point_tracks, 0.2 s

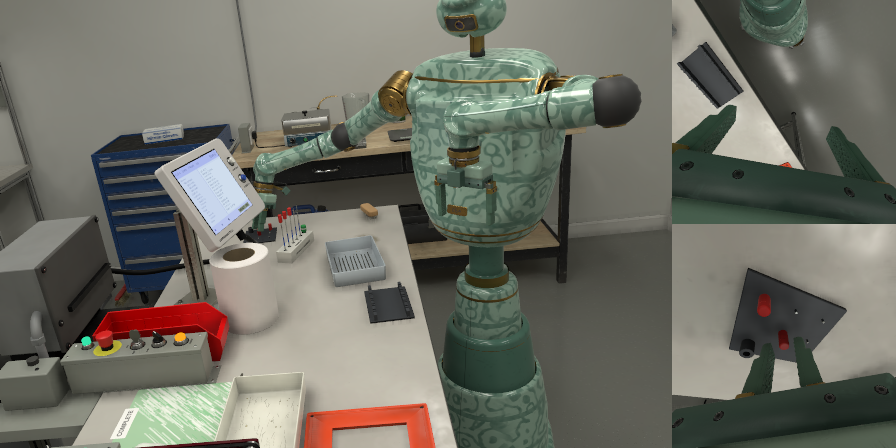R -267 9 2039, -15 98 16, 63 22 -75, 25. L 286 -21 1315, 11 92 37, 74 18 -65, 110. Base. Camera 769, -11 -92 -37
0: (261.6, 191.2, 2.020)
1: (253.6, 224.3, 2.056)
2: (260.5, 227.2, 2.022)
10: (463.1, 161.1, 1.271)
11: (491.4, 218.4, 1.273)
12: (439.6, 208.6, 1.358)
base: (0.000, 0.000, 0.000)

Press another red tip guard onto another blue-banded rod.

0: (262.3, 195.1, 2.024)
1: (254.2, 228.0, 2.060)
2: (261.2, 231.0, 2.027)
